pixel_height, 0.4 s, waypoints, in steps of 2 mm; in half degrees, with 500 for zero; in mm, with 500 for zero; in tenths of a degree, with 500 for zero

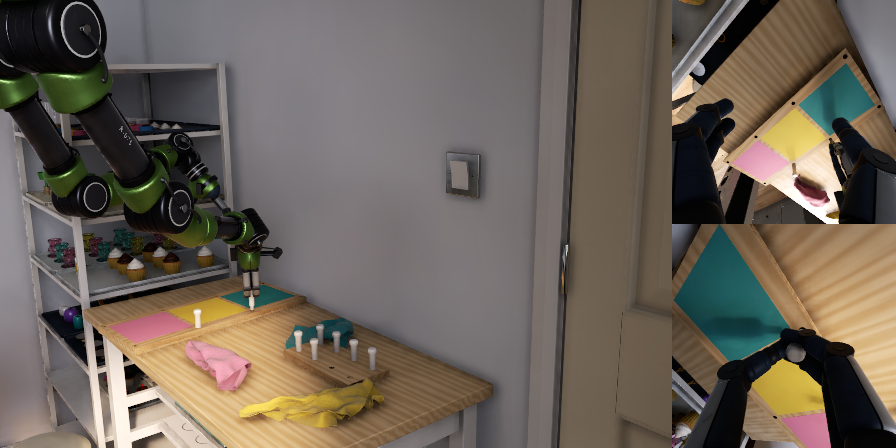R -237 537 1662, -4 97 26, 20 26 -94, 0, tips 0 0 142, 12 5 144, -12 4 144. L -376 399 1830, 0 100 0, 99 0 -14, 109, tips 0 64 146, 12 -62 147, -12 -63 147. Base. Camera 1383, -1 21 98, 100 3 0

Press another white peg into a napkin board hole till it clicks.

R250293420t500509496i500492496m500493497 L206227492t500500500i500500500m500500500 B500500500
